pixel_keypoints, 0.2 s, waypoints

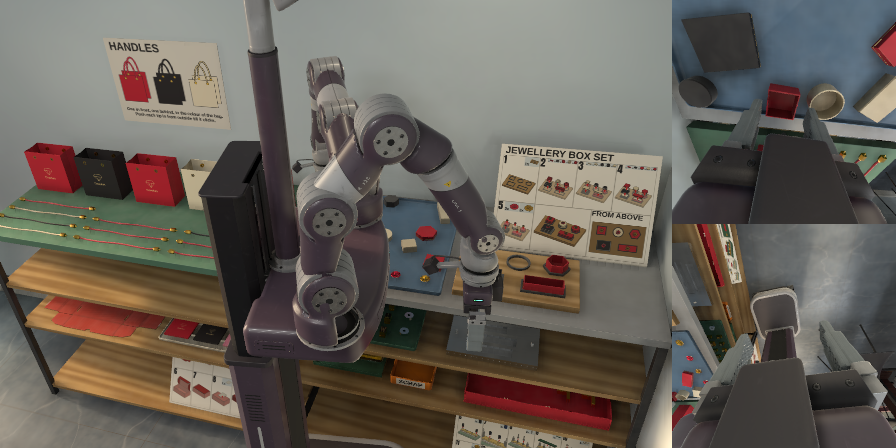R 267 197 1222, 6 82 57, -15 57 -81, 94. L -24 -60 1958, 6 83 56, -33 54 -77, 59. Base. Camera 1122, -6 -82 -57

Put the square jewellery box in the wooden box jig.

R640579500 L489424504486484504495463504 B500500500
